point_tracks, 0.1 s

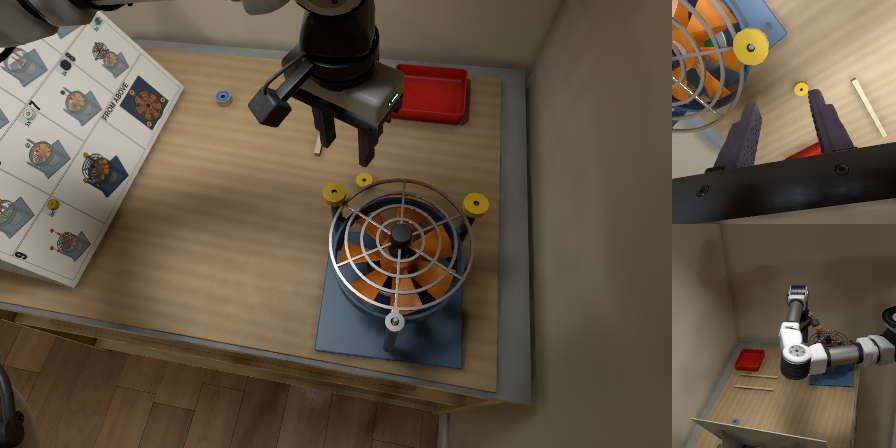R 13 -94 492, 7 44 89, -83 -47 30, 44. Base. Camera 605, -6 -44 -90
0: (340.0, 64.8, 0.384)
1: (369.1, 155.4, 0.482)
2: (323.8, 133.0, 0.501)
base: (0.000, 0.000, 0.000)

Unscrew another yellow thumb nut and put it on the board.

0: (328.7, 85.4, 0.362)
1: (353.2, 183.1, 0.457)
2: (321.9, 145.1, 0.483)
